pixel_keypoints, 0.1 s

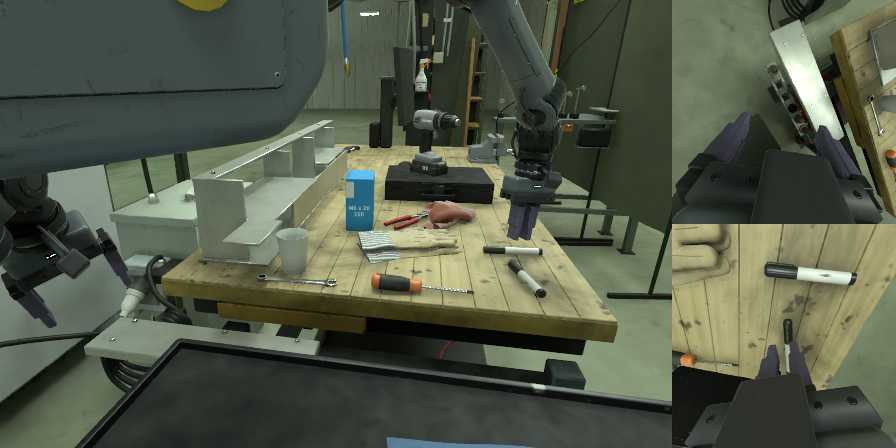R 392 20 875, -6 96 28, 98 1 19, 17. L -354 100 580, 2 71 71, 75 -47 46, 94. Base. Camera 412, -1 -94 -34

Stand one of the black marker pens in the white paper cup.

R692430500676512502686513498 B500500500
